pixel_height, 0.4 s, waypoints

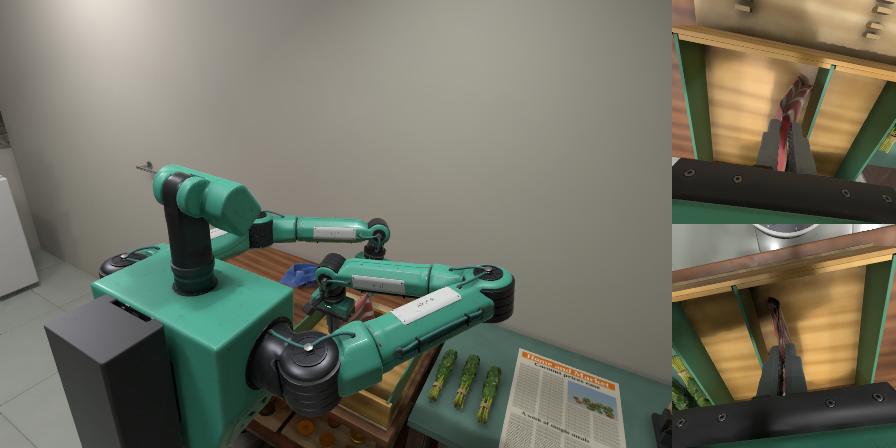R 30 719 871, 7 99 12, -86 0 50, 4. L 142 717 1065, -7 99 -12, 87 0 -50, 11. Base. Camera 912, 2 41 91, 100 -5 0

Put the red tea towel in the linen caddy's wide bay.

R333333180500499500499 L368294182500500500496 B500500500
